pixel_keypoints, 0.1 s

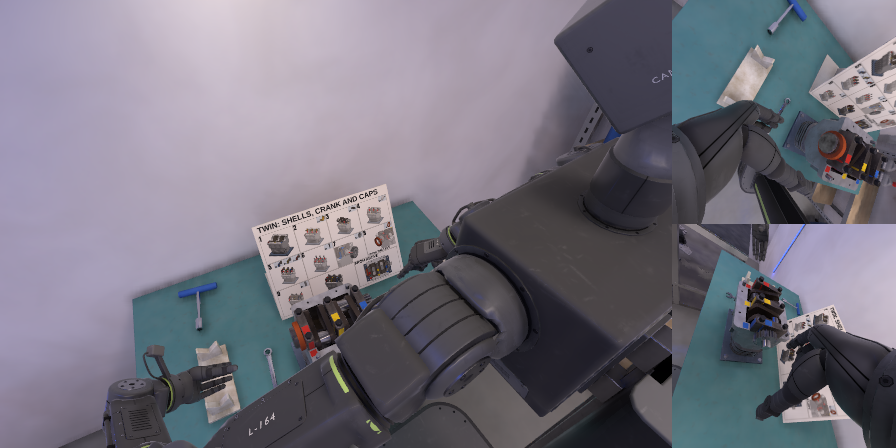R 197 123 839, 5 70 71, -99 -7 13, 60, tips 12 -10 103, 13 89 104, 5 36 62, -8 34 55, -18 33 50. L -222 301 759, 90 -10 42, 37 -32 -87, 81, tips 12 10 103, 18 -88 105, 3 -89 105, -11 -90 102, -23 -87 86. Base. Camera 976, -4 -70 -72

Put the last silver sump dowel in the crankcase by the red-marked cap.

R590527499603580498565575499t500500500i500500500m500500500r500500500l500500500 L331737500t500501500i500499500m500500500r500500500l500498500 B500500500
